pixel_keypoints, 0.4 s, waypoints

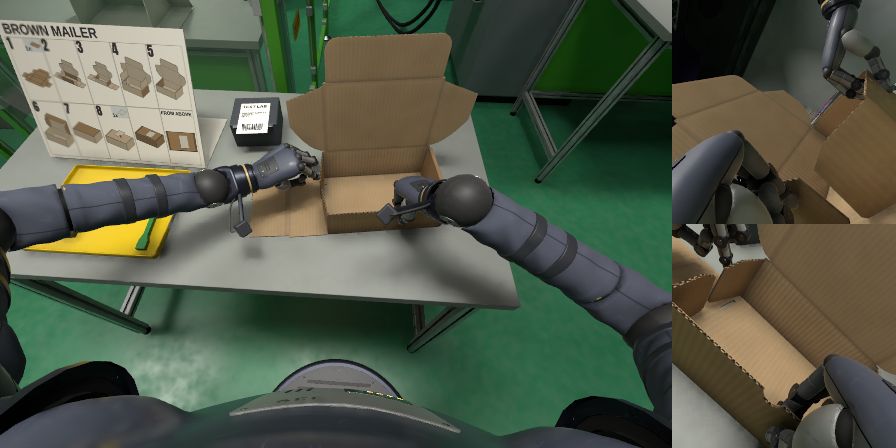R 137 -16 632, 0 52 86, -23 -83 50, 0, tips 16 39 124, 20 51 126, 7 49 124, -12 47 121, -27 49 109. L -48 -107 672, 60 0 80, -69 51 51, 0, tips 21 -44 81, 18 -48 125, 6 -44 74, -10 -40 66, -22 -38 59. Camera 1382, 0 -53 -85

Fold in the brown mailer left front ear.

R575438518565499511561485516t504540477i499476487m498490494r501495498l500500500 L463422493492430503499423504t500500500i499500500m500500500r500500500l500500501
